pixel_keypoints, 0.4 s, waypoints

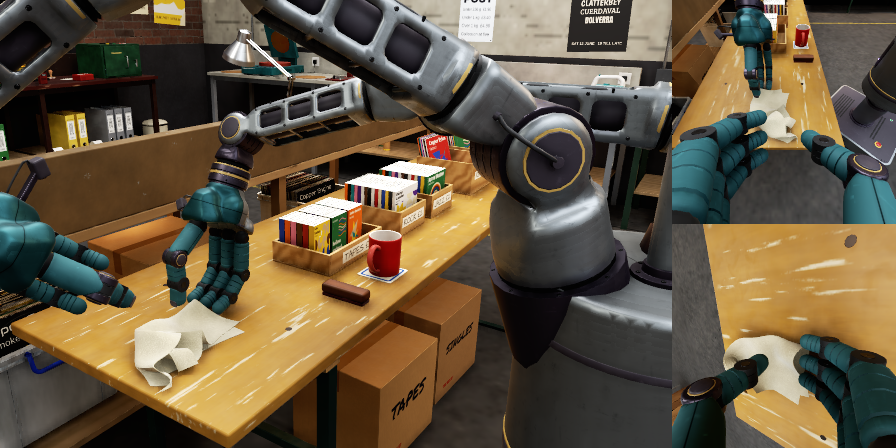R -289 145 1181, -27 96 -8, 48 20 85, 52, tips 0 -41 232, 37 38 234, 0 39 235, -37 39 235. L -354 96 863, 42 40 81, 83 19 -52, 56, tips 0 44 232, 37 -41 235, 0 -41 235, -37 -41 235. Camera 580, 1 -94 -33

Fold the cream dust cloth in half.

R370523492339606490365611495t500499500i500500500m500500500r500500500 L196552500281604498248585501t500500500i500500500m500500500r500500499
